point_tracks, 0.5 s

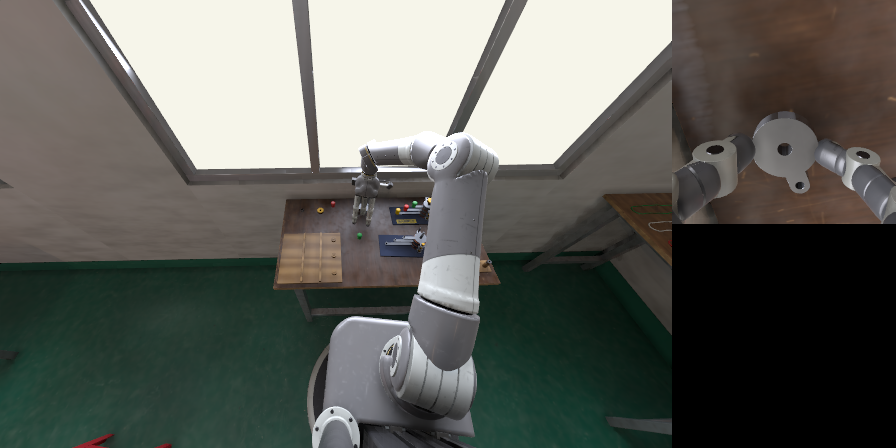R 130 -86 1030, 0 59 81, -21 79 -58, 43, tips 0 -34 175, 30 94 176, 0 33 178, -30 95 176. Base. Camera 1596, 0 -59 -81
0: (366.1, 185.3, 0.933)
1: (364.2, 199.2, 1.048)
2: (362.3, 209.4, 1.012)
3: (0.000, -0.034, 0.175)
4: (0.030, 0.094, 0.176)
5: (0.000, 0.033, 0.178)
6: (-0.030, 0.095, 0.176)
base: (0.000, 0.000, 0.000)

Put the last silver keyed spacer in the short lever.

0: (375.4, 182.0, 0.881)
1: (373.6, 198.8, 0.990)
2: (369.0, 206.0, 0.965)
3: (0.000, -0.017, 0.170)
4: (0.030, 0.095, 0.176)
5: (0.000, 0.008, 0.170)
6: (-0.030, 0.094, 0.176)
